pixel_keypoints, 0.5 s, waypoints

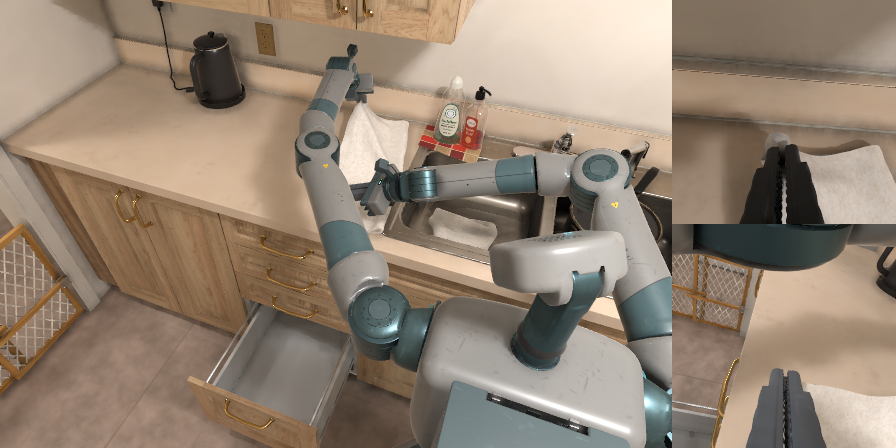R 3 -76 1213, -75 4 66, 40 -76 51, 3. L 84 -408 1529, 27 4 96, 96 3 -27, 5. Camera 1834, -2 -70 -71

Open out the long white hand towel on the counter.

R544422447500442443506430450 L472263454474287463469288458
